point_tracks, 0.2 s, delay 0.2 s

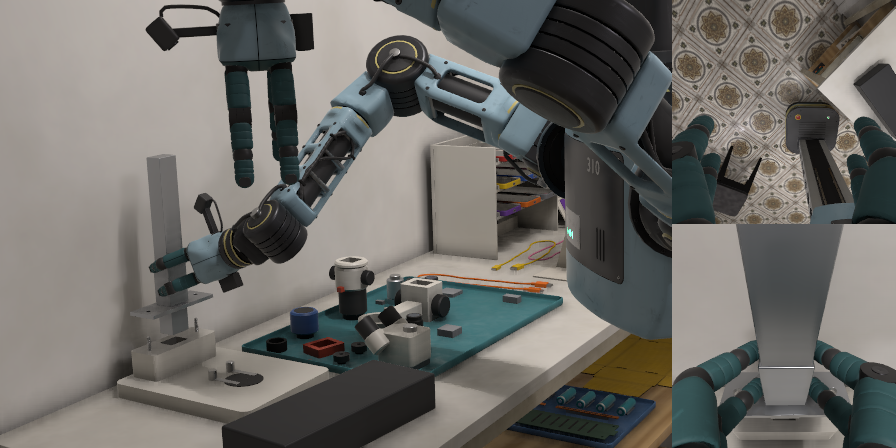R -246 77 1645, -74 30 61, 57 -20 79, 33, tips 19 -23 130, 19 26 131, -19 26 131, -19 -23 130. L -63 -57 956, 5 98 20, -11 -20 97, 112, tips 19 66 131, 19 -66 131, -19 -66 131, -19 66 131. Base. Camera 567, -5 -98 -20
0: (225.3, 251.4, 1.573)
1: (159.0, 278.3, 1.624)
2: (183.3, 269.8, 1.666)
3: (0.019, -0.023, 0.130)
4: (0.019, 0.026, 0.131)
5: (-0.019, 0.026, 0.131)
6: (-0.019, -0.023, 0.130)
10: (253.5, 18.0, 0.931)
11: (259.8, 147.8, 1.020)
12: (266.1, 169.1, 0.892)
13: (0.019, 0.066, 0.131)
14: (0.019, -0.066, 0.131)
15: (-0.019, -0.066, 0.131)
16: (-0.019, 0.066, 0.131)
base: (0.000, 0.000, 0.000)

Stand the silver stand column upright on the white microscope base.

0: (224.7, 257.2, 1.575)
1: (161.9, 282.0, 1.633)
2: (179.7, 275.9, 1.663)
3: (0.019, 0.004, 0.119)
4: (0.019, -0.016, 0.108)
5: (-0.019, -0.016, 0.108)
6: (-0.019, 0.015, 0.109)
10: (254.0, 17.7, 0.931)
11: (260.3, 147.5, 1.020)
12: (266.7, 168.8, 0.892)
